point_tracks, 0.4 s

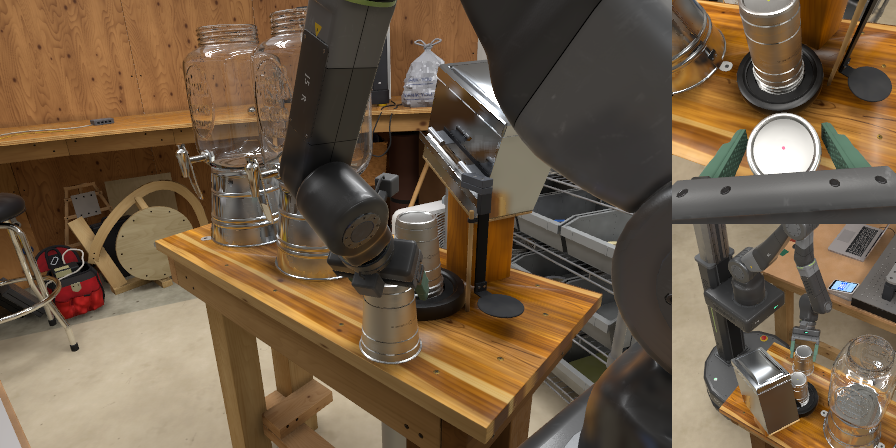R 82 91 651, 33 47 82, 90 10 -42, 83. Camera 410, -6 -94 -35
0: (368.7, 250.5, 0.553)
1: (358.2, 279.6, 0.673)
2: (425.3, 290.5, 0.630)

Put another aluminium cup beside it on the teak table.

0: (372.4, 200.6, 0.549)
1: (359.0, 237.9, 0.671)
2: (431.3, 246.7, 0.624)
